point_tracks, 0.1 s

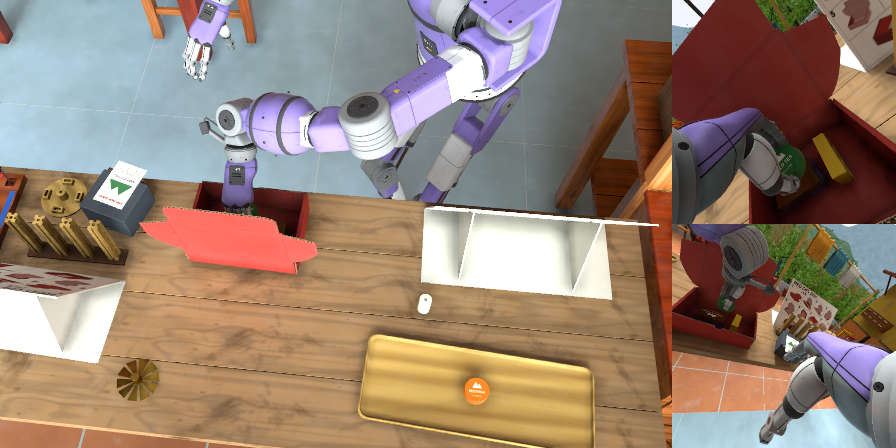R -276 -373 1509, -4 55 83, -54 69 -48, 96, tips 15 -12 123, 21 104 125, 4 106 125, -12 106 121. L -202 -27 1438, 12 51 85, 14 -86 50, 46, tips 15 -16 124, 21 -76 125, 4 -77 126, -13 -70 122. Base. Camera 2142, -2 -48 -88
0: (208.0, 17.4, 1.409)
1: (230.1, 45.5, 1.537)
2: (198.5, 74.7, 1.481)
3: (0.015, -0.012, 0.123)
4: (0.021, 0.104, 0.125)
5: (0.004, 0.106, 0.125)
6: (-0.012, 0.106, 0.121)
10: (228.4, 179.4, 1.336)
11: (245.5, 198.0, 1.455)
12: (239.3, 223.6, 1.422)
13: (0.015, -0.016, 0.124)
14: (0.021, -0.076, 0.125)
15: (0.004, -0.077, 0.126)
16: (-0.013, -0.070, 0.122)
base: (0.000, 0.000, 0.000)

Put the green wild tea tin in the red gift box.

0: (208.1, 17.5, 1.409)
1: (230.2, 45.6, 1.537)
2: (198.6, 74.8, 1.481)
4: (0.021, 0.106, 0.125)
5: (0.004, 0.107, 0.125)
6: (-0.012, 0.107, 0.121)
10: (230.0, 194.6, 1.359)
11: (246.5, 210.0, 1.477)
12: (242.0, 230.6, 1.455)
13: (0.017, -0.044, 0.117)
14: (0.020, -0.058, 0.121)
15: (0.004, -0.066, 0.123)
